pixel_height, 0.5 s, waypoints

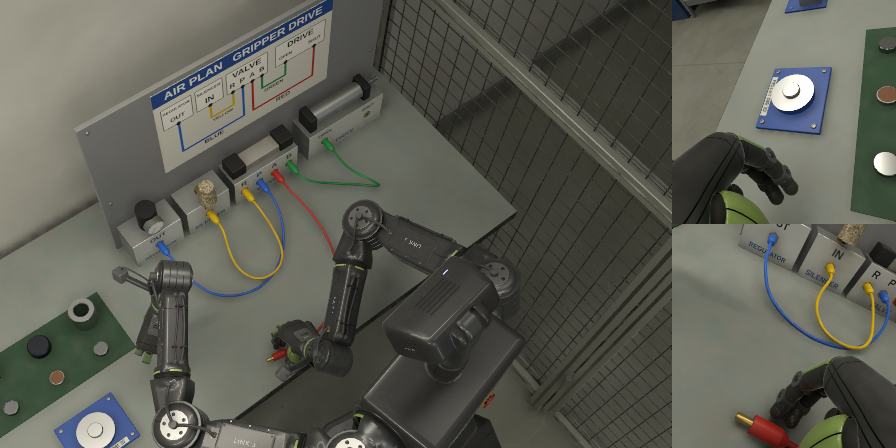R 3 1840 673, -20 98 -4, -46 -6 89, 29, tips 15 25 124, 24 69 125, 6 70 125, -10 40 66, -22 39 59. L -283 1739 662, -15 96 26, 23 -22 95, 30, tips 15 -24 124, 24 -69 126, 6 -70 125, -10 -40 66, -21 -39 59. Base. Camera 1856, 6 88 48, 100 -6 0

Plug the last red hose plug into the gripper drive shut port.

R283351016500499500485t501513498i499492499m500492498r500500498l500500498 L149336117500500500501t500500500i499500500r500500500l500500499 B500500500
